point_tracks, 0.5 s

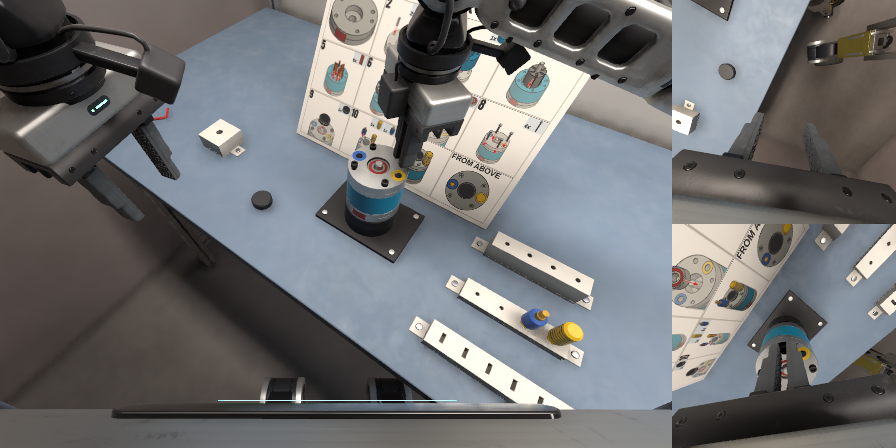R 94 -96 411, 0 54 84, 28 81 -52, 8. L -199 -38 317, 0 54 84, -36 78 -50, 50. Base. Head 0 57. Camera 441, 0 -54 -84
0: (426.4, 67.7, 0.310)
1: (399.7, 146.0, 0.418)
2: (407.9, 160.3, 0.404)
10: (59.8, 80.5, 0.217)
11: (123.5, 212.5, 0.300)
12: (168.6, 164.5, 0.335)
base: (0.000, 0.000, 0.000)
head: (0.000, 1.000)

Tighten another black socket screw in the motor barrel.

0: (426.3, 67.6, 0.310)
1: (398.0, 142.3, 0.422)
2: (409.7, 164.3, 0.399)
10: (60.2, 80.3, 0.217)
11: (123.8, 212.3, 0.300)
12: (168.9, 164.4, 0.335)
head: (0.000, 0.998)
